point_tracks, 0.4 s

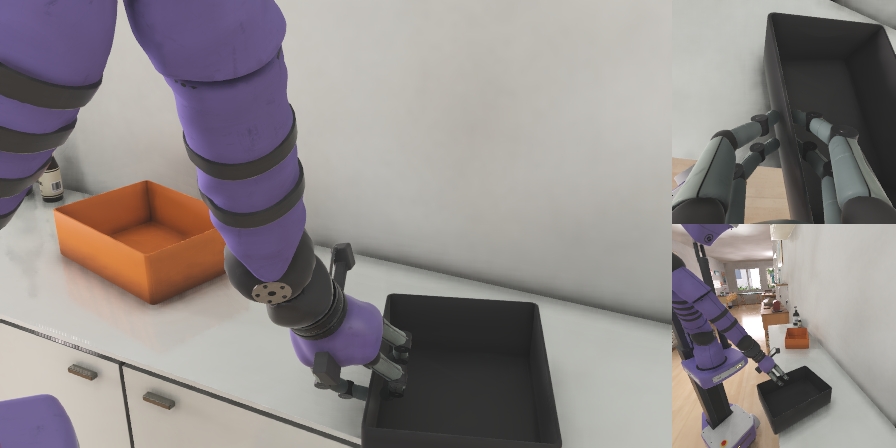R 44 164 814, 40 54 74, 91 -12 -40, 9, tips 18 -11 146, 18 13 146, -18 12 147, -18 -13 146. Camera 1362, -1 -92 -40
0: (331.4, 325.9, 0.725)
1: (363.3, 375.2, 0.820)
2: (388.0, 374.1, 0.808)
3: (0.018, -0.011, 0.146)
4: (0.018, 0.013, 0.146)
5: (-0.018, 0.012, 0.147)
6: (-0.018, -0.013, 0.146)

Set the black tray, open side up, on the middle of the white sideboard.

0: (331.4, 325.7, 0.725)
1: (366.6, 375.0, 0.818)
2: (384.5, 374.3, 0.810)
3: (0.018, -0.011, 0.147)
4: (0.018, 0.005, 0.146)
5: (-0.018, 0.008, 0.146)
6: (-0.018, -0.009, 0.147)
